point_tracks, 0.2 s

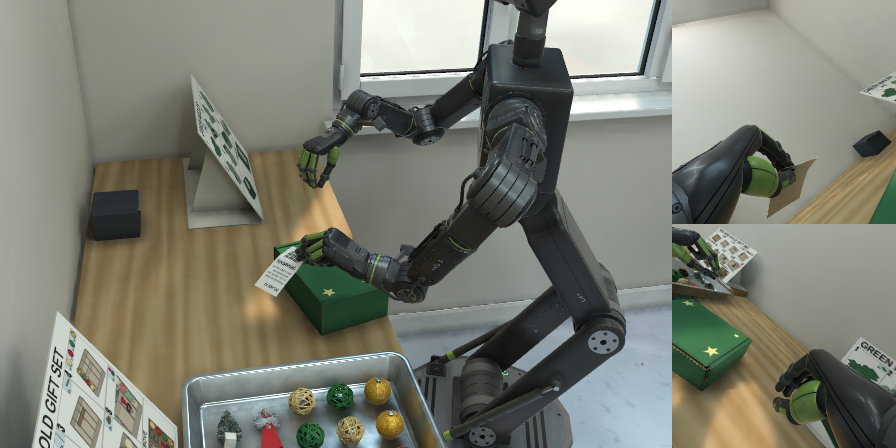R -45 -101 1840, -18 95 25, -80 1 -60, 6, tips 14 36 125, 21 57 125, 4 58 125, -13 58 122, -28 60 110. L -64 64 1487, -86 26 45, 43 84 33, 0, tips 17 -39 125, 22 -50 124, 6 -49 122, -10 -43 56, -22 -42 51. Base. Camera 1791, 2 -86 -51
0: (325.3, 133.0, 1.810)
1: (320.7, 181.5, 1.848)
2: (312.0, 181.2, 1.833)
3: (0.014, 0.036, 0.125)
4: (0.021, 0.057, 0.125)
5: (0.004, 0.058, 0.125)
6: (-0.013, 0.058, 0.122)
7: (-0.028, 0.060, 0.110)
10: (355.3, 240.4, 1.433)
11: (304.6, 259.6, 1.490)
12: (300.1, 251.1, 1.484)
13: (0.017, -0.039, 0.125)
14: (0.022, -0.050, 0.124)
15: (0.006, -0.049, 0.122)
16: (-0.010, -0.043, 0.056)
17: (-0.022, -0.042, 0.051)
base: (0.000, 0.000, 0.000)

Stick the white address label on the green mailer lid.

0: (320.0, 137.6, 1.795)
1: (315.3, 186.9, 1.828)
2: (306.9, 186.6, 1.811)
3: (0.015, 0.036, 0.125)
4: (0.021, 0.058, 0.126)
5: (0.004, 0.057, 0.125)
10: (361.2, 235.2, 1.450)
11: (311.2, 254.0, 1.509)
12: (306.8, 245.5, 1.503)
13: (0.020, -0.055, 0.119)
14: (0.021, -0.042, 0.120)
15: (0.006, -0.044, 0.120)
16: (-0.010, -0.044, 0.056)
17: (-0.021, -0.041, 0.051)
